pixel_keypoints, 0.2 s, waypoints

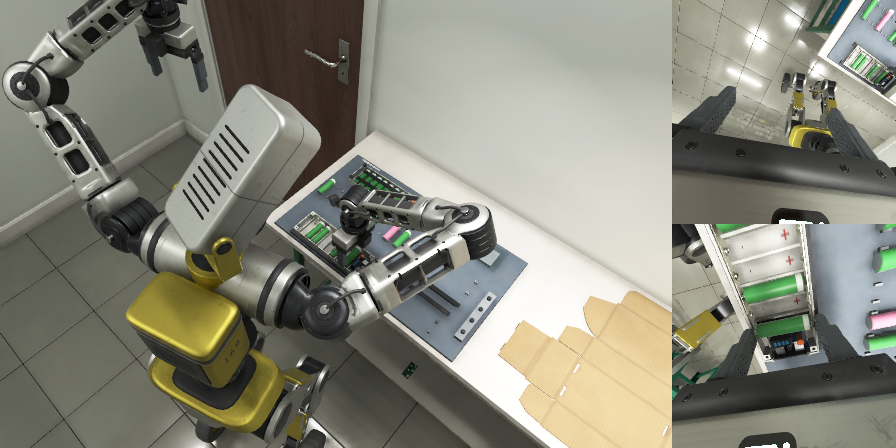R 42 75 1230, -1 60 80, 67 -59 45, 71. L -334 -315 1009, -2 60 80, 90 36 -25, 110. Base. Camera 1076, 2 -60 -80

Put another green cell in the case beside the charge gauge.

R517498496503556496526524496 L328201500 B499500500
